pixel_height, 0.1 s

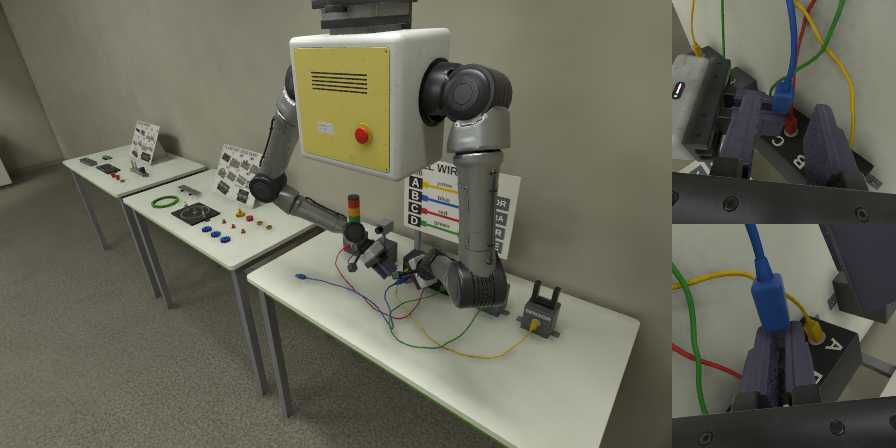R 199 774 1049, -36 71 60, -35 -70 62, 7. L 128 745 1048, 62 67 -40, -36 70 62, 35. Base. Camera 876, -3 47 88, 100 6 0

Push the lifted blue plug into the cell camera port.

R409277102500500500493 L388272128499500500500 B500500500
